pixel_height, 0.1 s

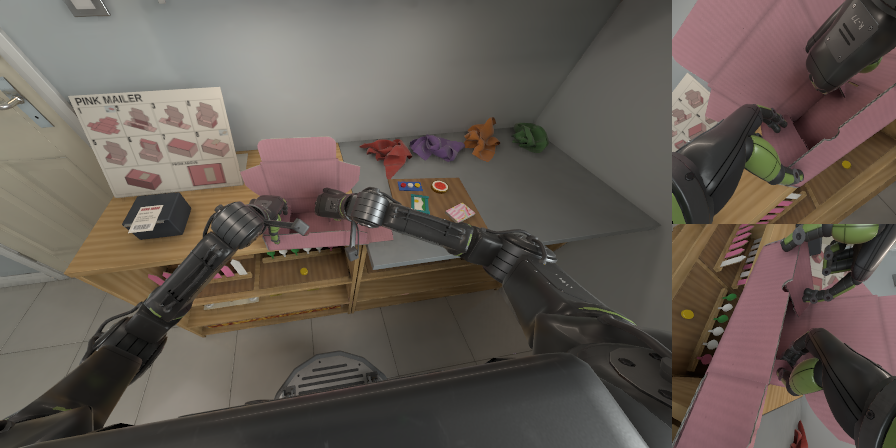R -8 501 441, 14 78 61, -97 -2 24, 0, tips 14 44 121, 20 57 124, 6 54 122, -10 43 56, -22 42 51. L -152 475 371, -4 98 18, -5 18 -98, 73, tips 16 -2 125, 23 -91 126, 6 -89 125, -10 -41 61, -22 -40 55. Base. Head -8 52. Camera 542, 0 79 62, 100 0 0

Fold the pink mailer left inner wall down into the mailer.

R333214027497500499500t507532480i501482492m499486492r500500500l500500500 L277225060487495508498t499498500i500500500m500501500r500501502l500501501 B500500500
